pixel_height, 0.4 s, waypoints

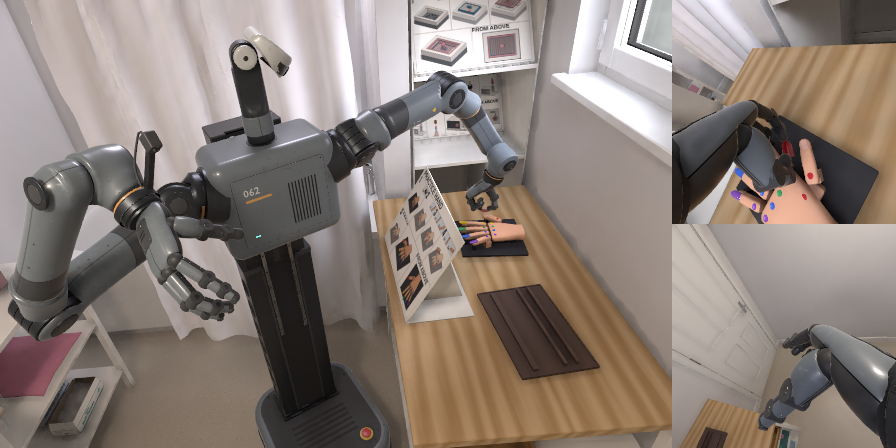R -189 378 483, 79 59 15, 2 22 -98, 96, tips 17 -13 122, 29 106 123, 6 107 125, -18 107 121. L 414 874 1296, 23 96 -14, 82 -27 -50, 10, tips 17 -27 108, 25 -63 109, 6 -44 66, -13 -41 59. Base. Camera 953, -6 56 83, 99 11 0

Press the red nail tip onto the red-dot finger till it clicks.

R231264575 L481210063500513499490t501497499i500505498m500500500r500500500 B500500500
